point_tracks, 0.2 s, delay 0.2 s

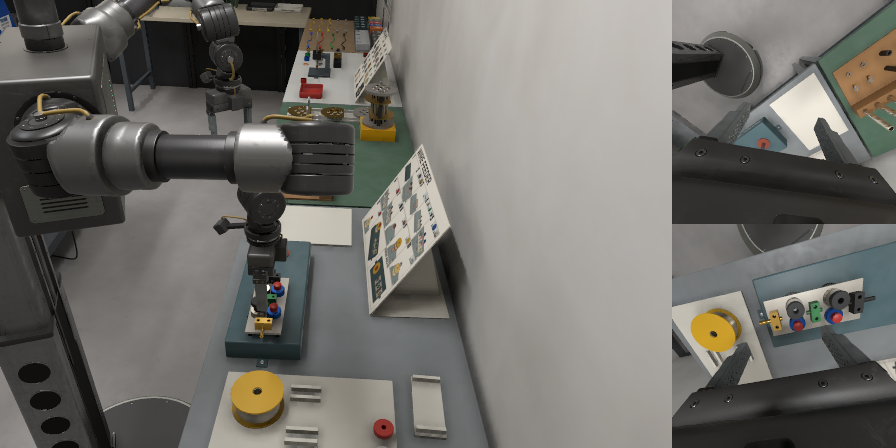R -143 128 1057, -4 83 55, 2 -55 84, 99. L -284 -248 1403, -4 84 54, 78 -31 54, 90. Camera 1705, 4 -84 -54
0: (262.4, 237.6, 0.991)
1: (260.8, 305.7, 1.007)
2: (268.4, 267.6, 1.107)
10: (227.3, 88.2, 1.338)
11: (248.1, 127.3, 1.433)
12: (211.9, 136.0, 1.374)

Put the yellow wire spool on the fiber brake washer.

0: (256.6, 269.2, 0.913)
1: (254.3, 344.0, 0.926)
2: (263.5, 297.0, 1.032)
10: (227.1, 88.2, 1.339)
11: (247.9, 127.3, 1.434)
12: (211.7, 136.0, 1.374)
